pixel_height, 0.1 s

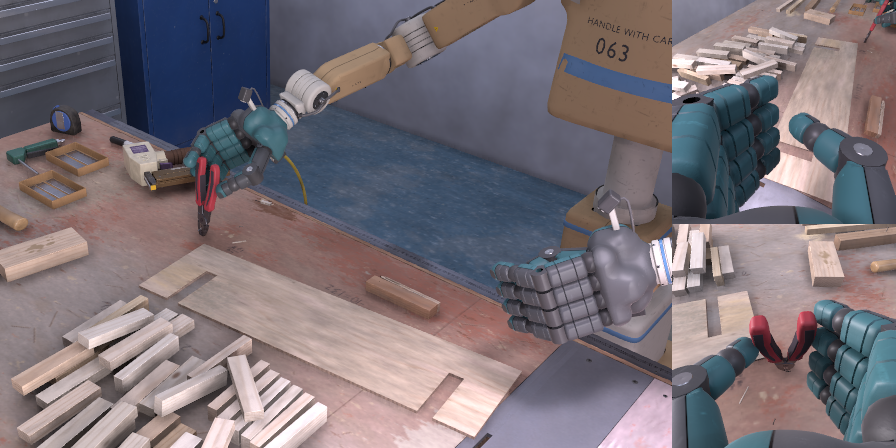R -217 766 1495, -67 49 -55, -63 0 77, 54, tips 0 -41 180, 43 39 183, 14 39 183, -14 39 183, -43 39 183. L 273 654 969, -89 39 22, 23 0 97, 9, tips 0 19 181, 43 -16 184, 14 -16 184, -14 -16 184, -43 -16 184. Camera 886, 1 50 87, 100 -3 0

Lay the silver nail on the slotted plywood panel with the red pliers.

R212176126502500497485t500521495i500490498m500487496r500489498l500490498 L518287233500500500499t500499499i500501500m500501500r500501500l500500500
